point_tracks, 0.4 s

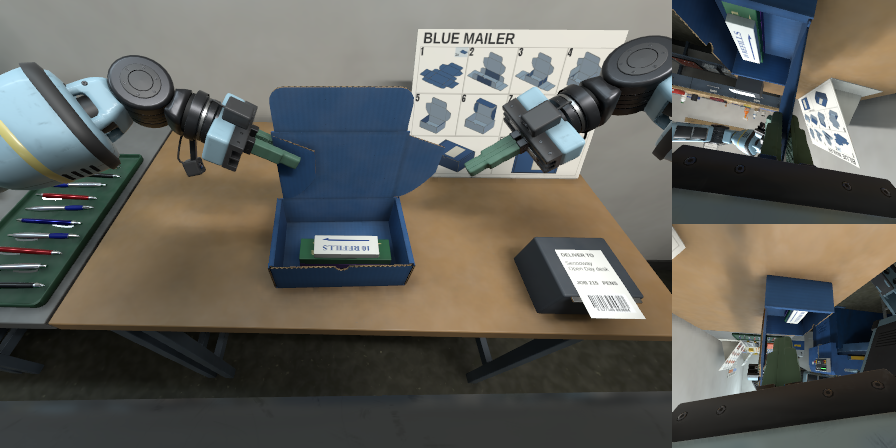R 222 -92 446, -78 47 41, 30 86 -40, 0. L -71 -108 451, 87 31 39, 0 -79 62, 7. Base. Head -1 52. Camera 1318, 0 -61 -79
0: (556.6, 119.3, 0.397)
1: (470.4, 160.8, 0.450)
2: (476.7, 170.5, 0.442)
10: (214.3, 123.1, 0.405)
11: (291.8, 150.9, 0.460)
12: (290.1, 161.6, 0.443)
base: (0.000, 0.000, 0.000)
head: (-0.013, 0.911)

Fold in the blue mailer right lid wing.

0: (544.4, 108.2, 0.428)
1: (461.4, 138.5, 0.480)
2: (464.9, 145.7, 0.468)
10: (214.1, 123.0, 0.404)
11: (291.6, 151.2, 0.459)
12: (290.1, 161.0, 0.444)
